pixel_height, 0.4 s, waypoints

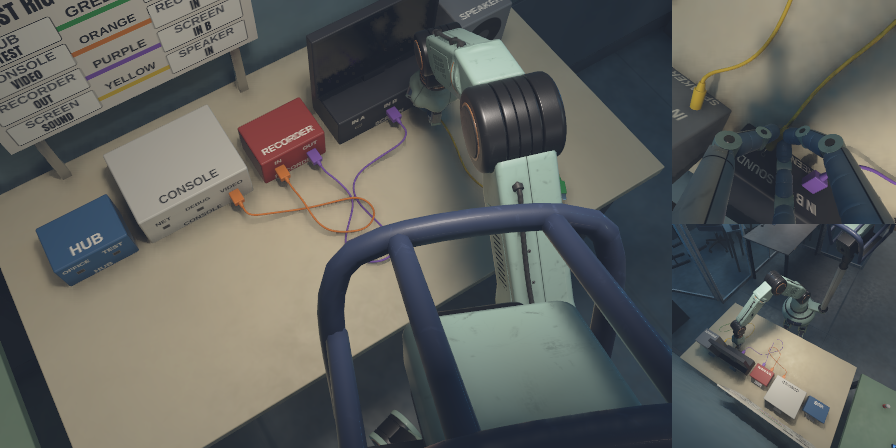R 165 1073 760, 6 97 23, -80 18 -57, 5, tips 0 -14 146, 6 4 144, -9 5 145. Base. Camera 1113, -2 90 43, 100 2 0

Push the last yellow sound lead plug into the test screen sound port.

R429106041501500500495t500509496i499492497m500495499 B499500500
